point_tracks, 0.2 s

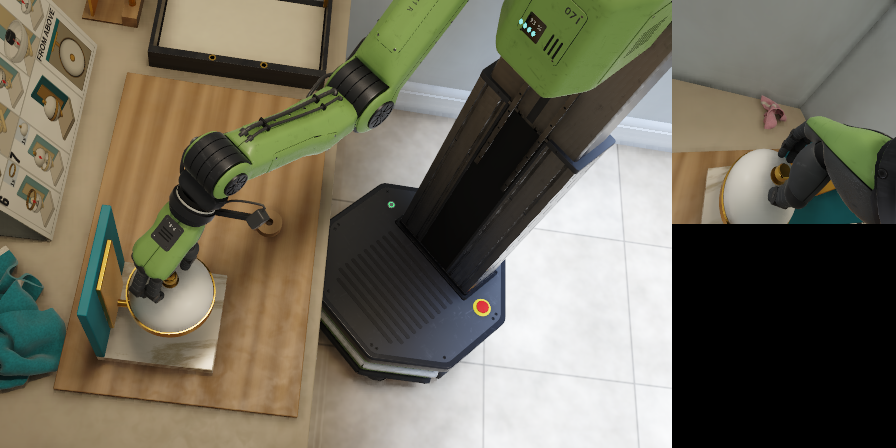R -243 78 1171, -15 41 90, -67 63 -40, 44, tips 15 17 124, 24 76 125, 6 76 125, -10 41 65. Base. Camera 1357, 15 -40 -90
0: (165.8, 245.0, 1.063)
1: (185.1, 262.2, 1.184)
2: (152.4, 290.7, 1.158)
3: (0.015, 0.017, 0.124)
4: (0.024, 0.076, 0.125)
5: (0.006, 0.076, 0.125)
6: (-0.010, 0.041, 0.065)
base: (0.000, 0.000, 0.000)

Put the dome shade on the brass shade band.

0: (165.5, 243.1, 1.057)
1: (185.0, 260.4, 1.177)
2: (151.9, 289.1, 1.152)
5: (0.006, 0.077, 0.125)
